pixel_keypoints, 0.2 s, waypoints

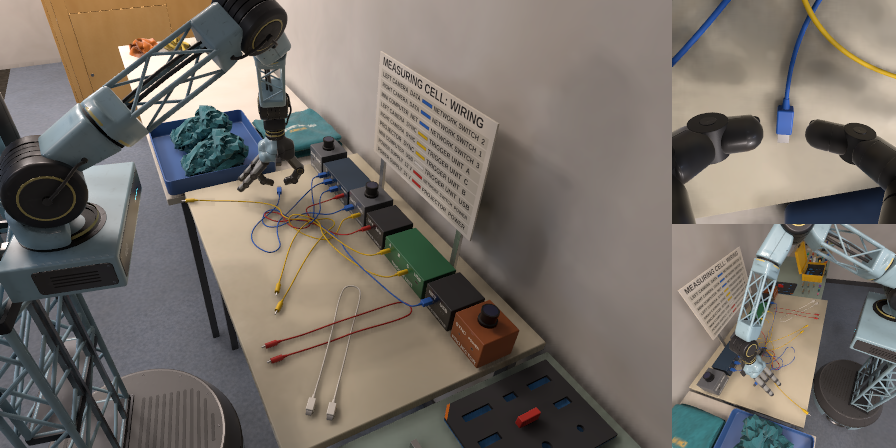R -188 -134 1563, -1 78 62, -99 7 -10, 30, tips 0 -27 157, 30 123 159, 0 26 160, -30 122 159. Base. Camera 909, 1 -79 -62

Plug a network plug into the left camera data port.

R440403510448449509437450510t500506500i500502498m500492500r500502498 B500500500
